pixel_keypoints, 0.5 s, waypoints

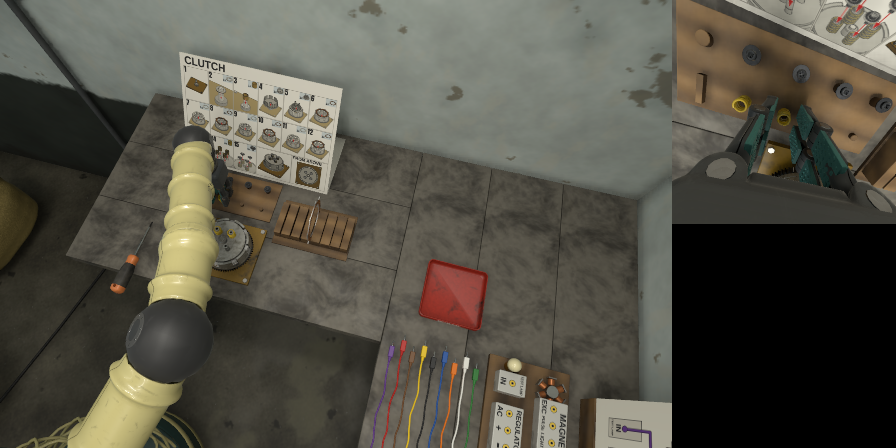R -311 -80 1163, 1 40 91, 98 20 -9, 28. Base. Camera 1071, 0 -40 -91

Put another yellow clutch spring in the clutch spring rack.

R370415484375449485389453486 B500500500
